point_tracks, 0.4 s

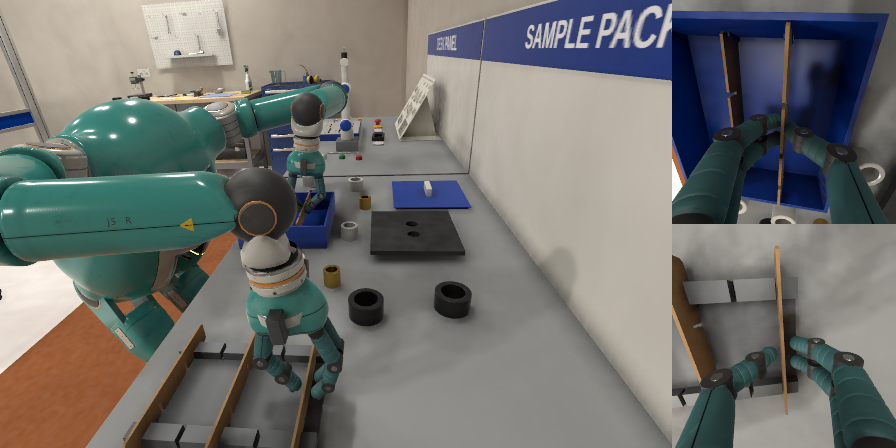R -37 192 440, 16 89 42, 98 -10 -15, 14, tips 0 -16 145, 12 15 147, -12 15 146. L -77 -40 887, -6 90 44, 99 9 -4, 0, tips 0 7 144, 12 -7 146, -12 -7 146. Base. Camera 1247, -5 -90 -43
0: (284.1, 300.4, 0.390)
1: (292.0, 379.3, 0.443)
2: (318.5, 378.4, 0.438)
3: (0.000, -0.016, 0.145)
4: (0.012, 0.015, 0.147)
5: (-0.012, 0.015, 0.146)
10: (305.3, 159.5, 0.835)
11: (307.9, 207.0, 0.887)
12: (299.9, 206.3, 0.888)
13: (0.000, 0.007, 0.144)
14: (0.012, -0.007, 0.146)
15: (-0.012, -0.007, 0.146)
base: (0.000, 0.000, 0.000)

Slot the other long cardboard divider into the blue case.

0: (284.3, 305.5, 0.393)
1: (292.2, 383.2, 0.446)
2: (318.6, 382.3, 0.441)
5: (-0.012, 0.014, 0.146)
10: (304.8, 162.0, 0.837)
11: (307.4, 209.3, 0.889)
12: (299.4, 208.6, 0.890)
13: (0.000, -0.016, 0.131)
14: (0.012, 0.011, 0.137)
15: (-0.012, 0.011, 0.137)
